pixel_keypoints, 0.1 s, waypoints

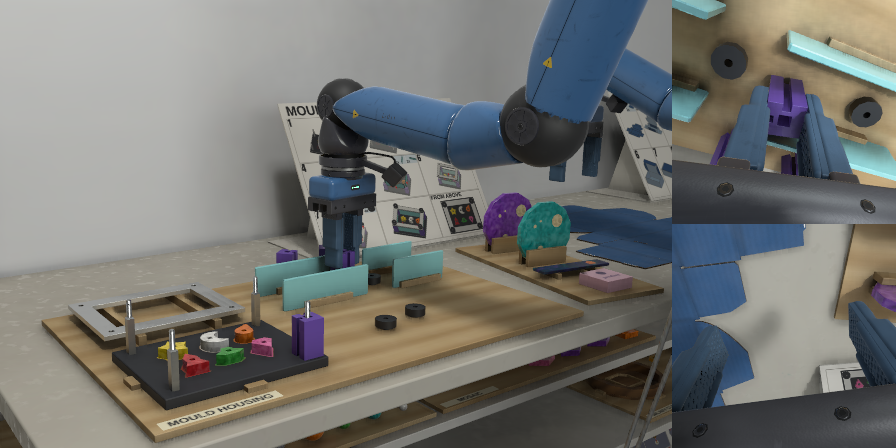R 442 -96 1414, -1 98 21, -77 13 -62, 94. L 9 49 1131, -1 98 21, -70 15 -70, 25. Base. Camera 345, 1 -98 -21

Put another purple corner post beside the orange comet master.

R740324500 L492379456485505467498503447 B501500500
